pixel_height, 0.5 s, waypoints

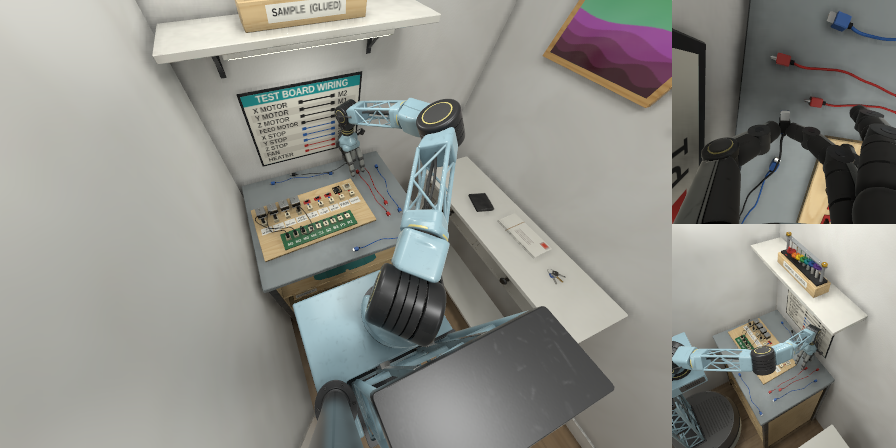R 65 837 940, 6 100 3, 51 -1 -86, 6, tips 0 -17 174, 30 95 176, 0 12 177, -30 94 177. Base. Camera 899, 0 84 54, 100 0 0

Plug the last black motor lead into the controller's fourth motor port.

R347159062500500500494t500513494i500501500m500480490r500500500 B500500500
